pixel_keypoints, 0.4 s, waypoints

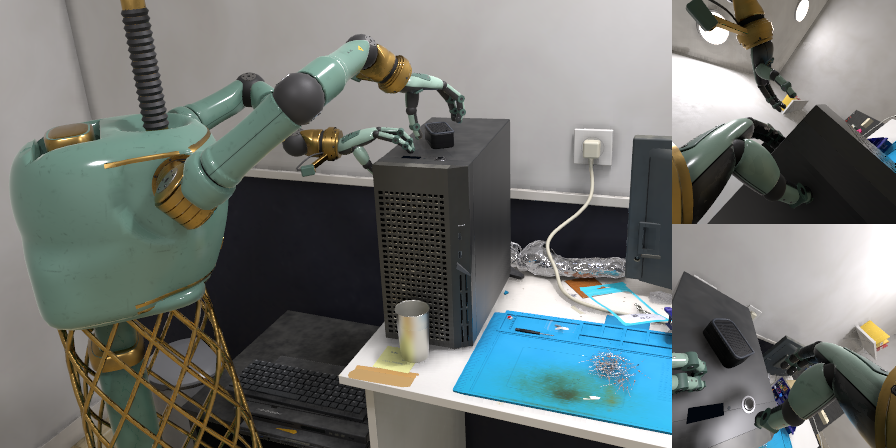R 178 -176 1291, 32 85 43, 89 -42 17, 62, tips 13 2 104, 18 77 105, 3 77 105. L 114 -114 1388, 79 61 6, -57 69 44, 63, tips 12 -3 105, 18 -79 105, 3 -79 105. Camera 1520, -9 -92 -38

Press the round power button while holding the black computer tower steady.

R581255500581363501618337500t541533493i502523493m500517500 L511352501549430499571391504t501496500i500505500m500505500
